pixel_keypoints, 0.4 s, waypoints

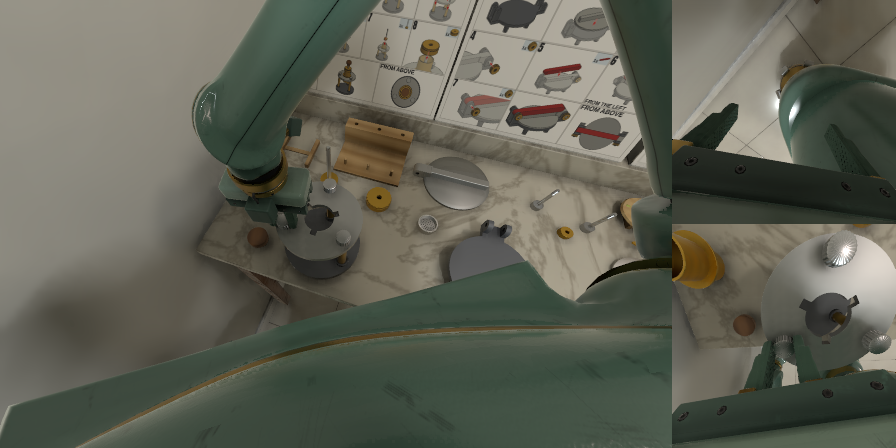R -90 -8 434, 2 43 90, 99 12 -8, 24. L -240 453 761, 0 44 90, 97 -23 11, 110. Base. Head -15 64. Camera 1351, 0 -44 -90

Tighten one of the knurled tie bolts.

R427428499439480510454502488 B500500500 E500500
